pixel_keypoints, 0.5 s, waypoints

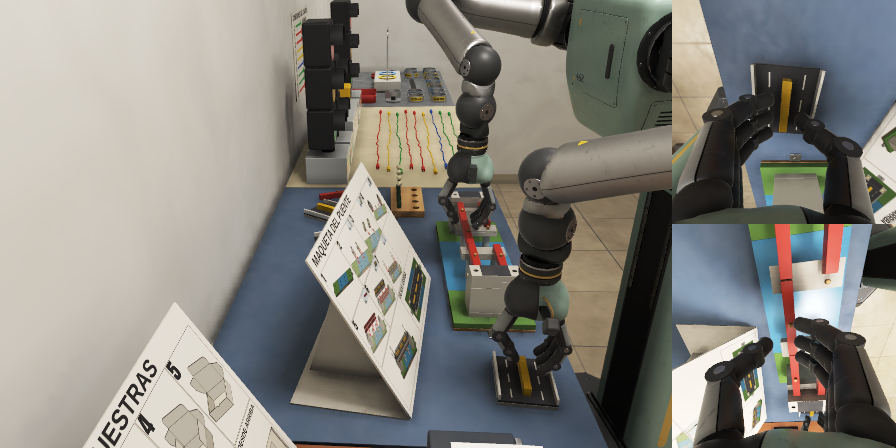R 274 -14 1181, 1 90 43, 99 4 -11, 24, tips 0 -22 145, 23 20 146, 0 20 146, -23 20 146. L 305 209 886, 3 90 43, -99 -4 16, 24, tips 0 22 145, 23 -20 146, 0 -20 147, -23 -20 146. Base. Camera 636, -3 -90 -43

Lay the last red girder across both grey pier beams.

R596370569584446569606448563t500500500i500501500m500501500r500500500 L698599500676693500702696501t500500500i500501500m500500500r500500500 B500500500
